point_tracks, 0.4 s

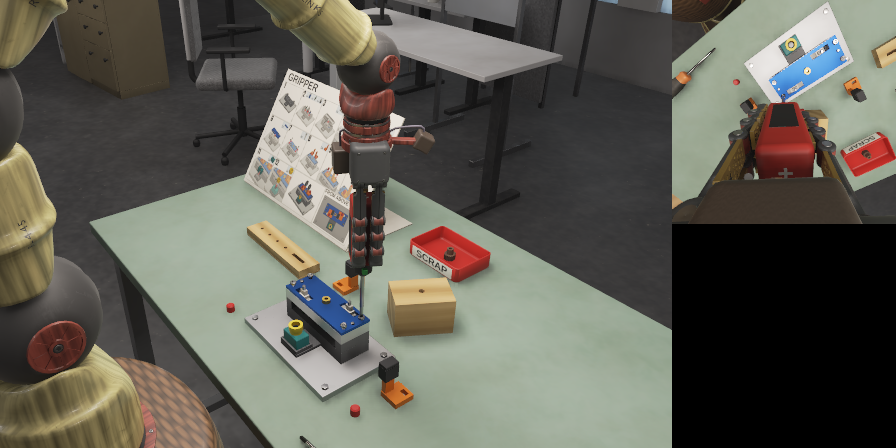R 43 30 957, 1 86 52, -11 -51 85, 41. Camera 735, 0 -86 -51
0: (364.8, 171.6, 0.896)
1: (366.6, 254.5, 0.931)
2: (360.5, 232.5, 0.984)

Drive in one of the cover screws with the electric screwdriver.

0: (363.8, 176.5, 0.899)
1: (365.3, 257.0, 0.939)
2: (360.3, 238.6, 0.983)
